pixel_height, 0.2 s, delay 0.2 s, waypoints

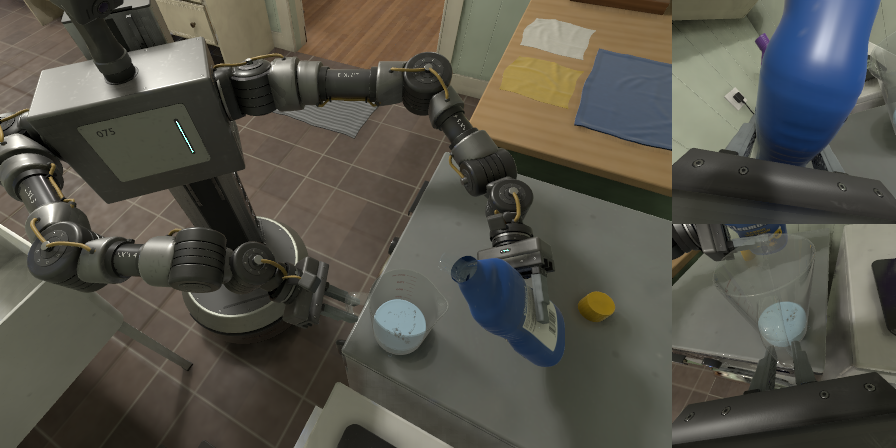R -17 644 249, 78 61 -12, -16 0 -99, 22. L 254 585 206, -13 14 -98, -67 72 19, 61. Camera 721, -6 82 56, 100 7 0

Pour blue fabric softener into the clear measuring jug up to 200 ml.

R349308077500500500479 L525294143511507532490
